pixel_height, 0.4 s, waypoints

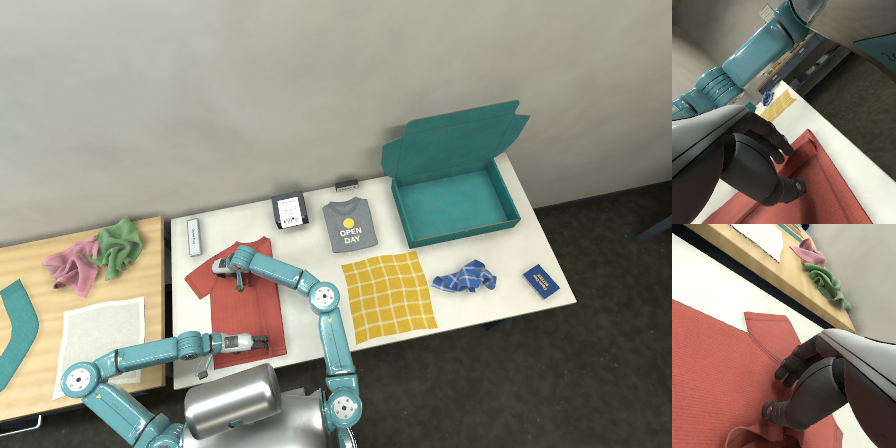R -451 1320 424, 0 100 -1, -97 0 23, 30, tips 15 24 124, 21 70 125, 4 70 125. L -325 1306 177, 35 93 7, -92 36 -18, 31, tips 15 -24 124, 21 -69 126, 4 -69 125. Base. Camera 1344, -5 90 42, 100 5 0

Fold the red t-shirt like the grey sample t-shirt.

R223275069500511500501t500500500i500500500m500501500 L249340075496500522500t500501500i500499500m500499501 B500500500
